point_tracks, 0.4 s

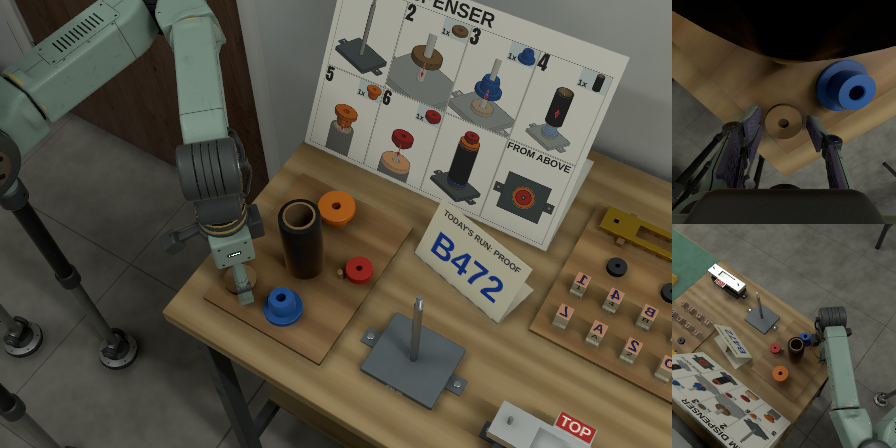R -139 73 1132, 4 56 83, 32 78 -54, 58. Camera 1005, -4 -55 -83
0: (225.2, 227.6, 1.033)
1: (231.2, 252.0, 1.153)
2: (245.2, 296.6, 1.111)

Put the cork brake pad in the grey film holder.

0: (225.8, 229.5, 1.035)
1: (231.7, 253.7, 1.156)
2: (245.7, 298.2, 1.114)
